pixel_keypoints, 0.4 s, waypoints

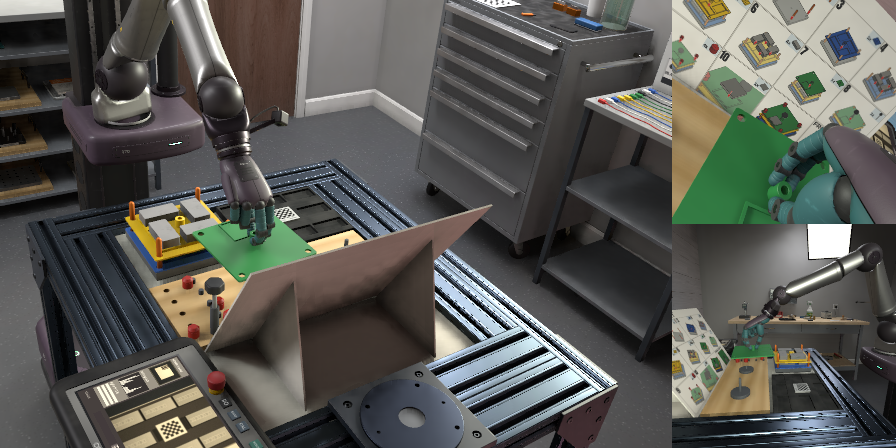R -142 15 1223, -9 84 53, 52 50 -69, 9, tips 14 37 124, 24 59 125, 6 62 125, -10 43 56, -22 42 51. Base. Camera 1643, 9 -84 -53

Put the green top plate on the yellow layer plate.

R360379549359462544363470549t503515495i499493498m500492497r500500500l500500500 B500500500
